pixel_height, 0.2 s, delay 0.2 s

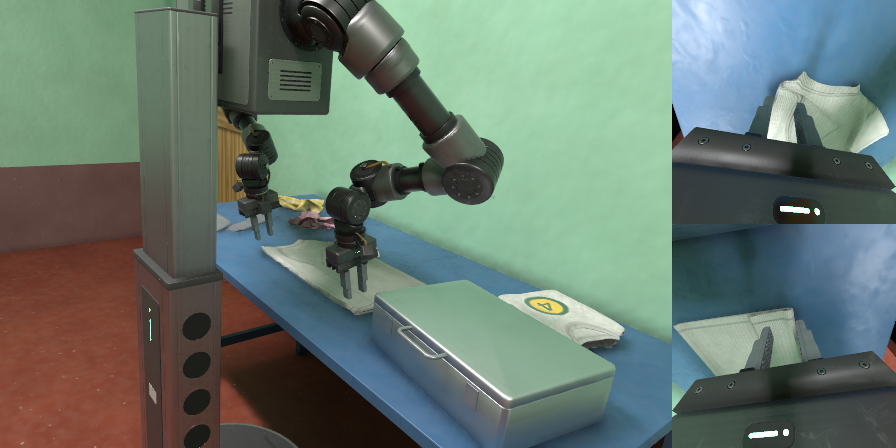R 80 479 1073, 16 98 12, -80 20 -57, 33. L -178 478 1430, 17 98 13, 79 -21 58, 31. Base. Camera 541, 2 29 96, 100 -8 0

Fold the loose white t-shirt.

R359279084498500502500 L268225084498500503502 B500500500
